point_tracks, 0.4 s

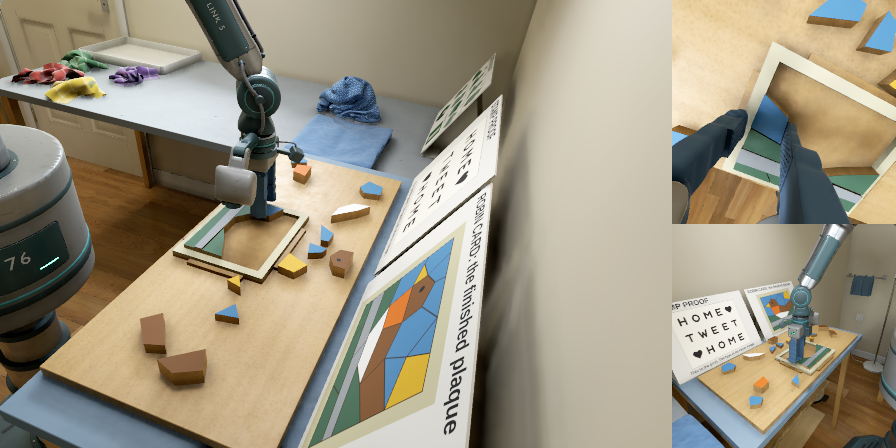R -158 -28 887, -9 81 57, -18 55 -81, 46. Camera 554, 9 -81 -58
0: (257.8, 157.0, 0.818)
1: (263.5, 201.2, 0.914)
2: (253.1, 217.9, 0.860)

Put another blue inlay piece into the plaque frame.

0: (257.7, 148.9, 0.807)
1: (263.5, 194.5, 0.902)
2: (253.0, 211.1, 0.849)
